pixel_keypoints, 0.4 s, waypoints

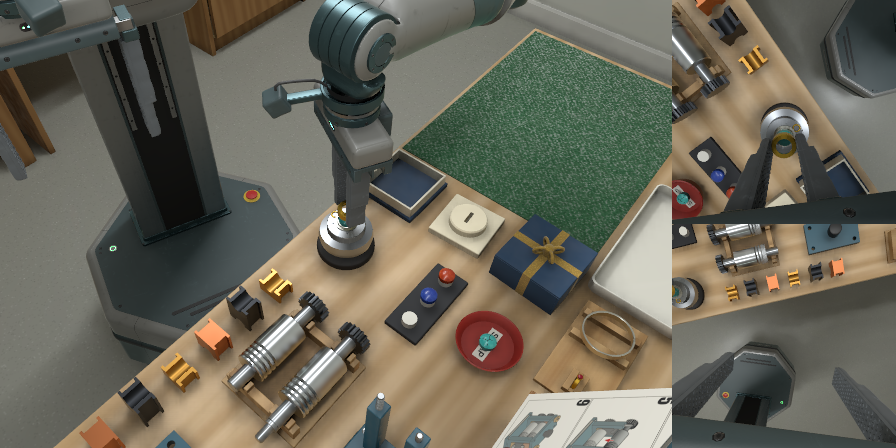R -261 -85 617, 0 62 78, -89 36 -29, 128. L 18 -24 791, 0 62 78, -37 -73 58, 31. Base. Camera 698, 0 -62 -78

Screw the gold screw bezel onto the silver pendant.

R207229500 L512379508507468495513484518 B500500500
